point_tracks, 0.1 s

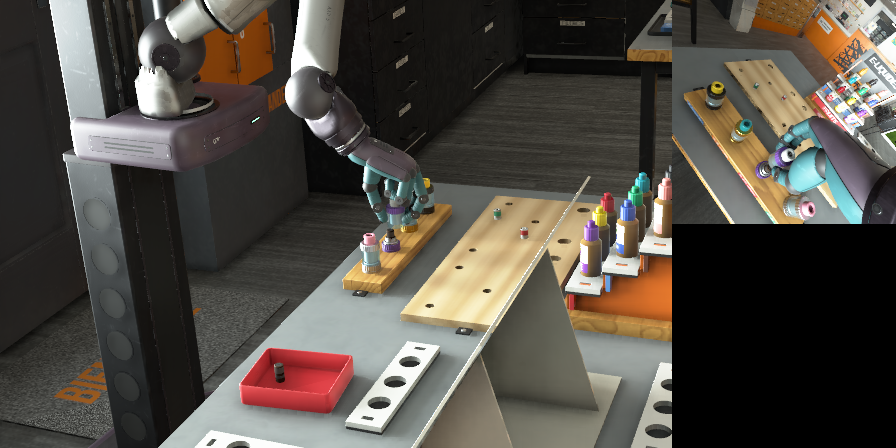R 92 -15 1738, 7 91 40, 100 -5 -7, 20, tips 15 29 124, 24 65 125, 7 64 125, -10 43 56, -22 42 51. Base. Camera 733, -8 -92 -38
0: (390.2, 140.1, 1.690)
1: (381.4, 213.8, 1.740)
2: (407.3, 212.5, 1.737)
3: (0.015, 0.029, 0.124)
4: (0.024, 0.065, 0.125)
5: (0.007, 0.064, 0.125)
6: (-0.010, 0.043, 0.056)
7: (-0.022, 0.042, 0.051)
base: (0.000, 0.000, 0.000)

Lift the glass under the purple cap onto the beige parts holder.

0: (426.5, 145.1, 1.671)
1: (421.2, 219.3, 1.719)
2: (438.0, 218.3, 1.718)
3: (0.017, 0.044, 0.119)
4: (0.022, 0.058, 0.123)
5: (0.006, 0.056, 0.122)
7: (-0.021, 0.041, 0.052)
